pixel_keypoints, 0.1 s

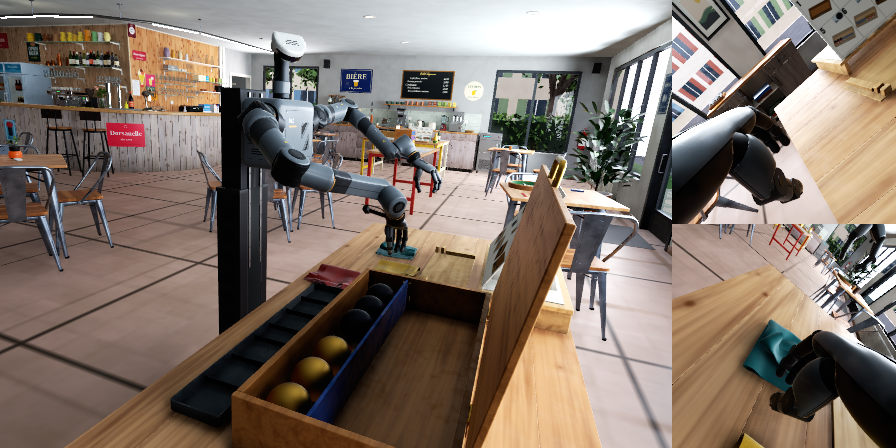R 196 88 1493, -6 96 26, 40 -22 89, 22, tips 17 27 124, 25 66 125, 6 66 124, -14 66 121. L 390 -148 1824, 6 98 21, -88 -4 47, 49, tips 17 -14 124, 27 -79 125, 6 -80 125, -16 -80 121. Base. Camera 495, 6 -96 -26

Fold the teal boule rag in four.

R557483497554534500556530494t500500500i500500500m500500500r500500500 L589405500t500500500i500500500m500501500r500500500 B500500500
